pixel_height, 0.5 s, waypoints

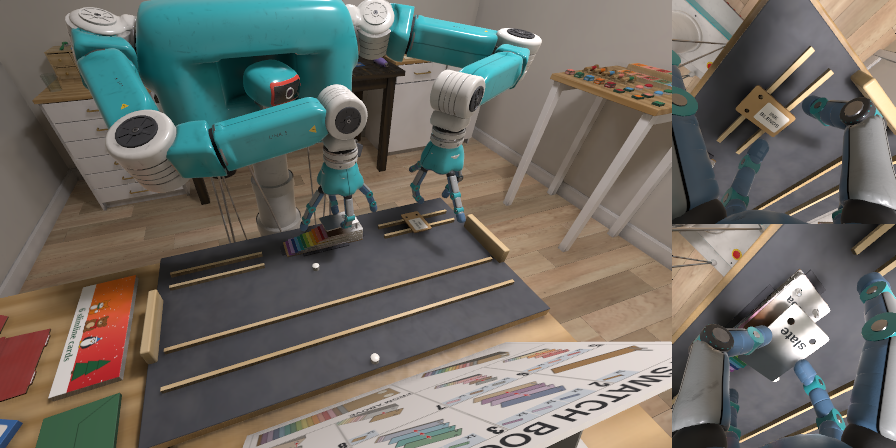R 5 406 494, -1 100 0, 38 0 -92, 31, tips 0 -22 122, 76 0 121, 0 22 122, -76 0 122. L 208 399 556, 1 100 0, 95 -1 32, 44, tips 0 29 123, 96 0 109, 0 -29 123, -95 0 110. Base. Camera 495, 0 65 76, 100 1 0

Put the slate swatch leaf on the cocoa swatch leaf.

R345216085499508499485t500506498i500500500m500491496r500500500 L432195096500500500501t500500500i500500500m500500500r499500499 B500500500
